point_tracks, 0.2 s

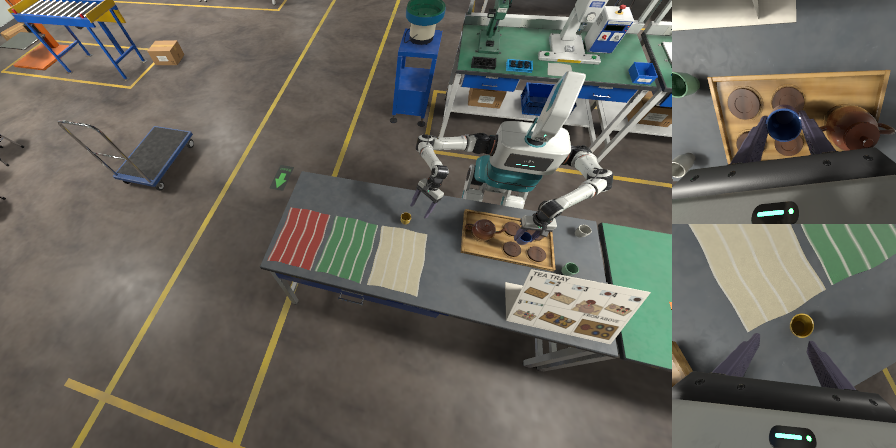R 444 -75 1598, -17 65 74, -60 -66 45, 88. L 912 70 1460, 9 51 85, -98 -10 16, 56. Base. Camera 2284, -8 -51 -85
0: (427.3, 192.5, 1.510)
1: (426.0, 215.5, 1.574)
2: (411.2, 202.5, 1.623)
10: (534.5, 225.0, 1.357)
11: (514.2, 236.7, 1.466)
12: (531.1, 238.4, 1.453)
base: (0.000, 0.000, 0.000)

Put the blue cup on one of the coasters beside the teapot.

0: (421.2, 193.2, 1.520)
1: (419.7, 216.6, 1.581)
2: (404.8, 203.4, 1.631)
10: (530.3, 227.1, 1.371)
11: (512.1, 238.7, 1.478)
12: (525.2, 240.2, 1.468)
